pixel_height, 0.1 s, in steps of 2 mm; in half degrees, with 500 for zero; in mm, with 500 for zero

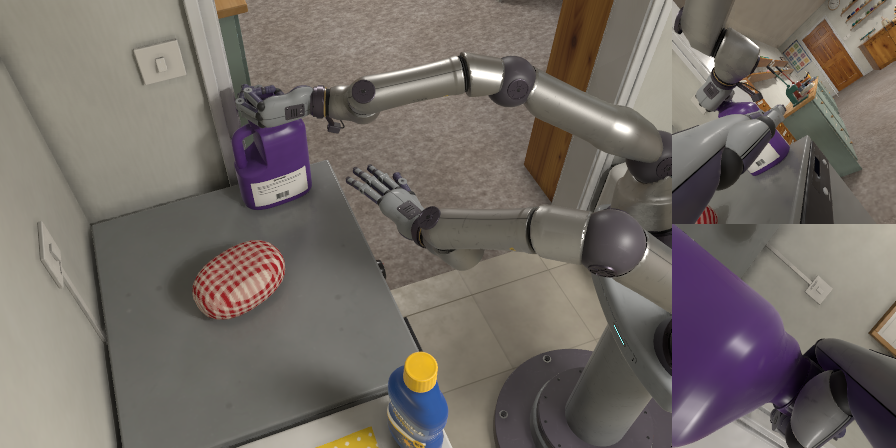R -234 892 1072, -76 -4 65, -65 -3 -76, 0, tips 18 38 132, 23 56 133, 6 46 129, -11 28 71. L 56 1095 895, -30 87 38, 53 49 -70, 34, tips 61 -114 82, 33 -159 105, 5 -170 111, -22 -160 106. Camera 2013, -4 78 63, 100 5 0

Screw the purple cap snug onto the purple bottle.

R243091562499500499500t503525490i499491496m500500500r500500500 L388217459500500500501i500500500m500500500
